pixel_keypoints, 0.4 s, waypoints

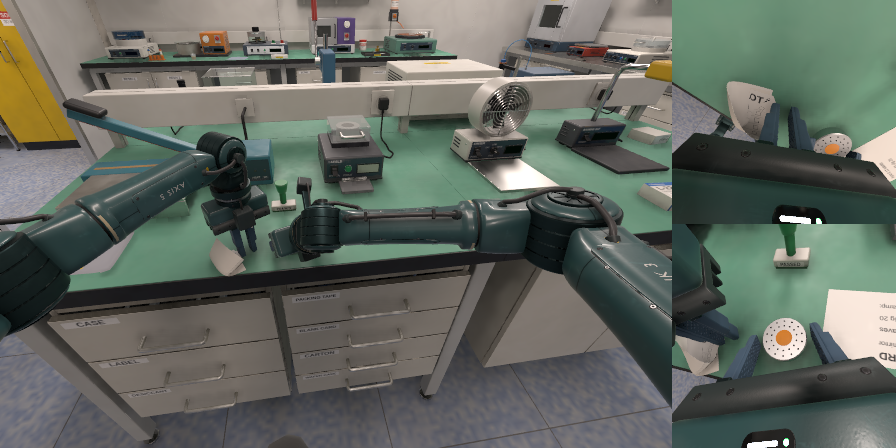R -93 34 618, -35 13 93, 88 -28 38, 70. L -186 49 609, 1 80 61, 79 -38 48, 14. Head -8 37. Camera 1268, 0 -80 -60

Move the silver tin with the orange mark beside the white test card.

R472530402427533405470516421 L398462521418528517403538518
